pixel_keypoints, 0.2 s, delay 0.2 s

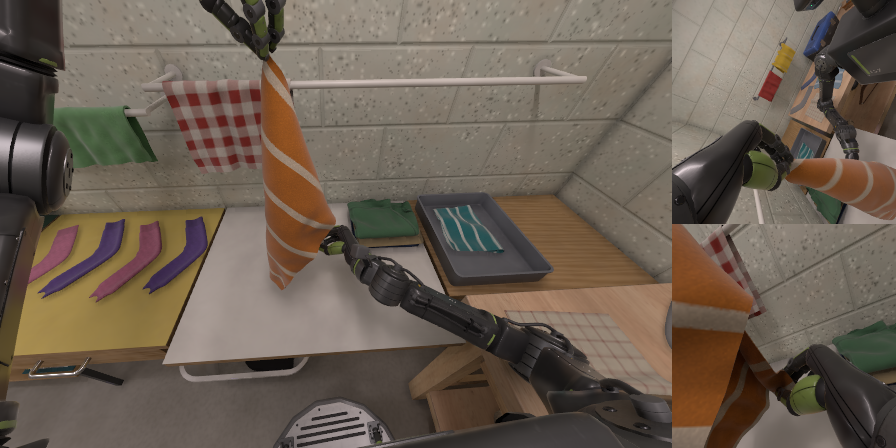R -53 48 585, -88 11 46, 20 -80 56, 0, tips 15 43 123, 21 57 125, 4 54 124, -13 51 122, -28 53 109. L -92 -209 265, 29 49 82, -90 -15 40, 0, tips 15 -48 121, 22 -55 125, 4 -57 124, -12 -52 121, -28 -54 109. Base. Head -8 45. Camera 588, 0 -71 -71

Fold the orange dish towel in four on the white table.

Rt502513495i499489496m500497499r500499500l500501500 L328073499t502491496i499508496m500503498r500500500l500500500 B500500500 E499500
